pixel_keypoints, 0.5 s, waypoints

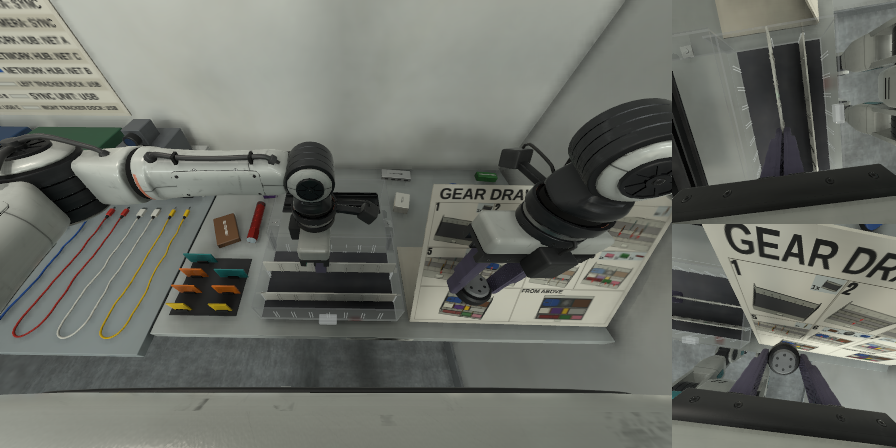R 234 102 380, 0 61 79, 100 0 0, 56. L -33 92 498, 0 62 79, -2 79 -62, 2. Base. Head 0 52. Camera 519, 0 -62 -79

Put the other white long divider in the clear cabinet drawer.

R681532499616588500656588500 L481517513484567515485558506 B500500500 E501500
